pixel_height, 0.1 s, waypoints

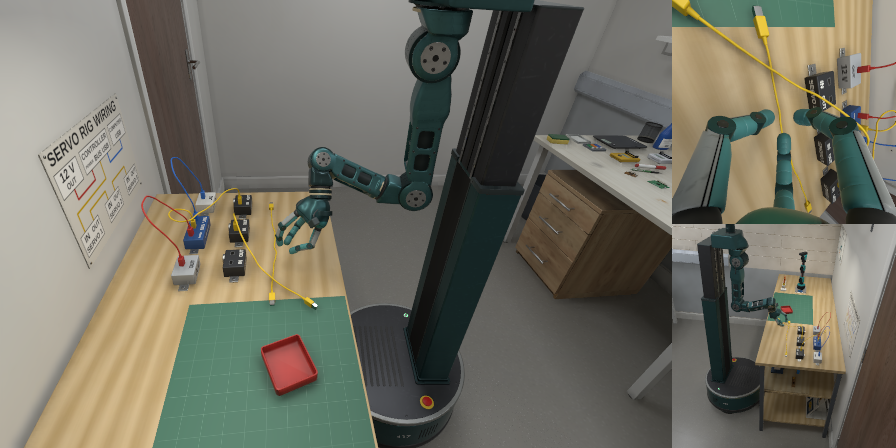R -98 624 785, -58 79 -22, -72 -37 59, 27, tips 0 -22 152, 19 11 153, -19 11 153. Base. Camera 701, 3 57 82, 100 -6 0

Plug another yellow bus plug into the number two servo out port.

R297270062464515446499t500500500i500500500m500500500 B500500500
